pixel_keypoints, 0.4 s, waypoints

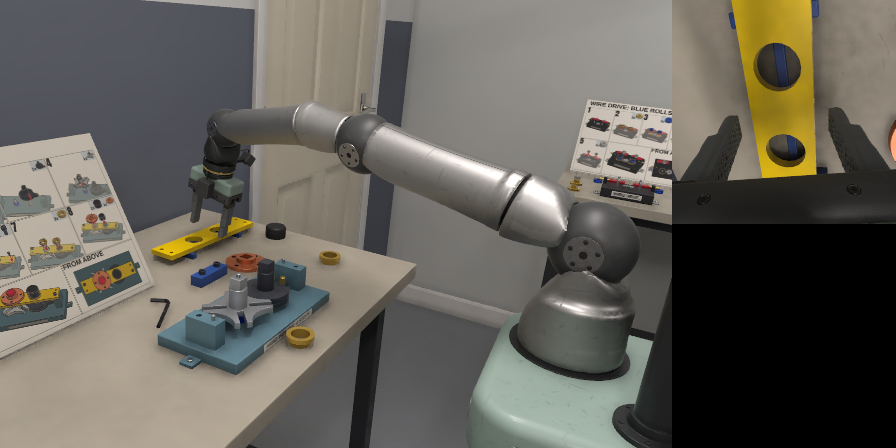R -279 0 1298, -24 88 41, 84 40 -37, 69. Camera 1360, 8 -94 -33

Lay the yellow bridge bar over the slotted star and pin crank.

R380442510356503509386528510
